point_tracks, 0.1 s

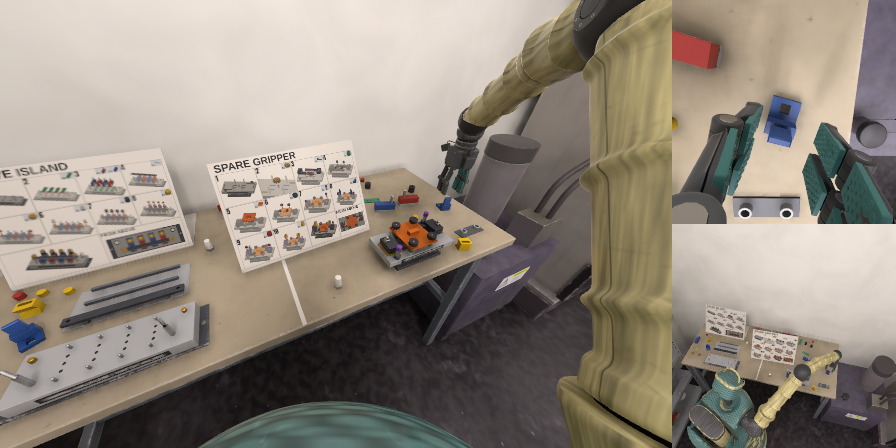R 420 -135 823, 0 78 63, 99 -9 10, 48. Base. Camera 501, 0 -78 -63
0: (460.6, 154.4, 0.747)
1: (440.5, 186.8, 0.819)
2: (457.9, 185.5, 0.826)
base: (0.000, 0.000, 0.000)

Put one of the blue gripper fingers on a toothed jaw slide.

0: (458.0, 161.5, 0.763)
1: (438.5, 192.8, 0.834)
2: (455.4, 191.3, 0.842)
